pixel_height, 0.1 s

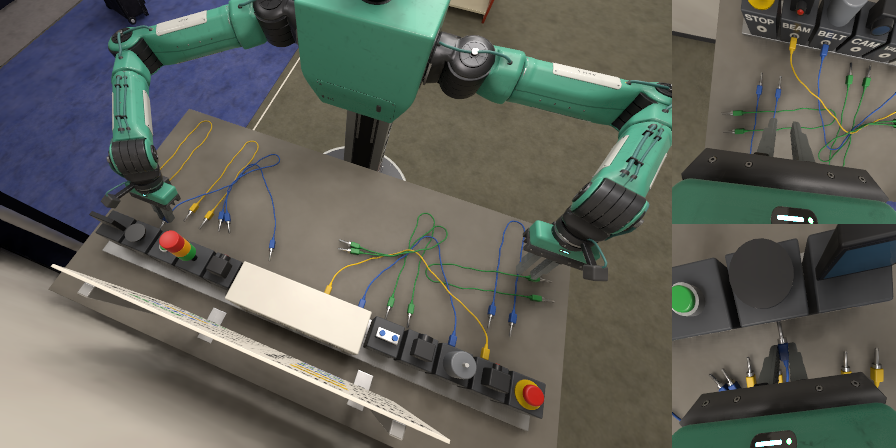R -451 759 356, -9 97 -23, -93 0 37, 14. L 425 632 173, -10 96 -26, -93 0 37, 21. Base. Camera 819, 2 91 40, 100 -2 0

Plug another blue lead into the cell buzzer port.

R165215061500500500486 L528269187 B500500500
